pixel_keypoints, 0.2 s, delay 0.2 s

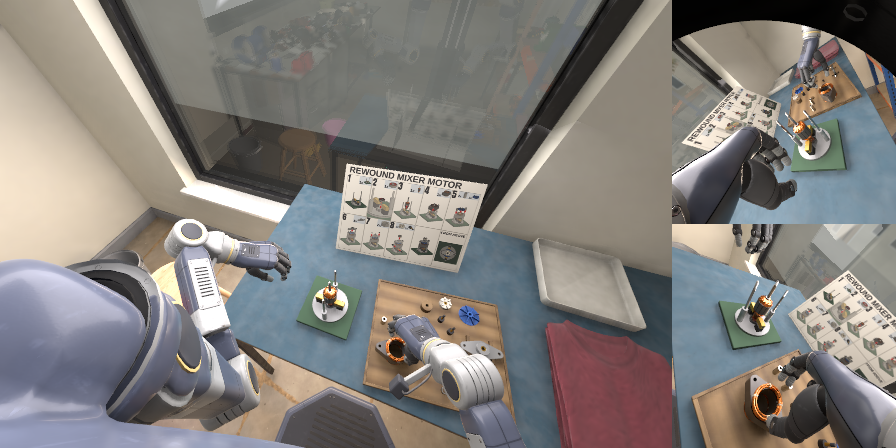R 159 294 619, 0 64 77, -30 -73 61, 48, tips 15 15 124, 24 78 126, 7 79 126, -10 40 66, -21 39 59. L -159 140 675, 20 60 78, -97 23 7, 19, tips 15 -30 125, 21 -64 125, 4 -65 126, -12 -65 122, -28 -67 109. Base. Camera 765, 0 -63 -77

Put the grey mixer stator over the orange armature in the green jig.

R570662542569713525552655548t500486500i500514500m500514500r500500500l500500500 L419543500t500500500i500500500m500500501r500500500l500500500 B500500500
